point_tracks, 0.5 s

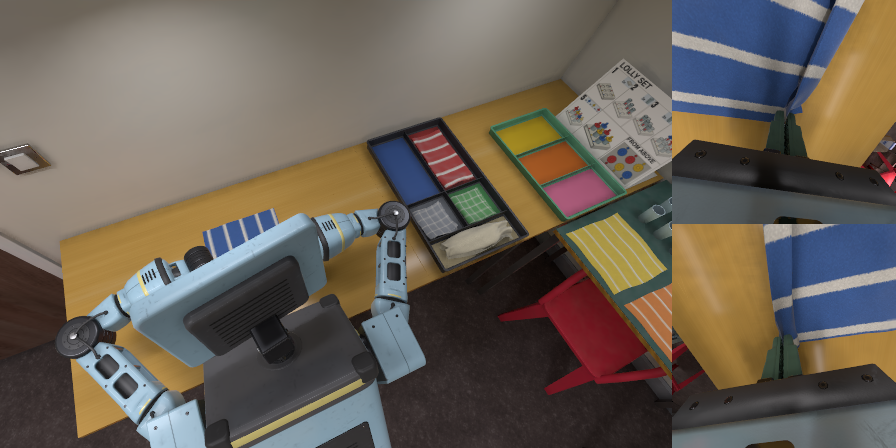R -125 186 1135, 0 54 84, -41 -77 49, 2. L -360 227 1105, 3 59 81, 40 73 -55, 3. Base. Camera 1943, 4 -46 -89
0: (293.1, 263.9, 1.034)
1: (298.0, 282.7, 1.129)
2: (295.6, 276.9, 1.140)
10: (210.2, 276.9, 1.008)
11: (223.1, 297.4, 1.099)
12: (221.5, 291.3, 1.111)
base: (0.000, 0.000, 0.000)

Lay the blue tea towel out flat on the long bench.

0: (293.3, 264.9, 1.040)
1: (297.9, 283.0, 1.138)
2: (295.5, 277.2, 1.148)
10: (210.9, 278.1, 1.013)
11: (223.3, 296.9, 1.107)
12: (221.7, 291.3, 1.118)
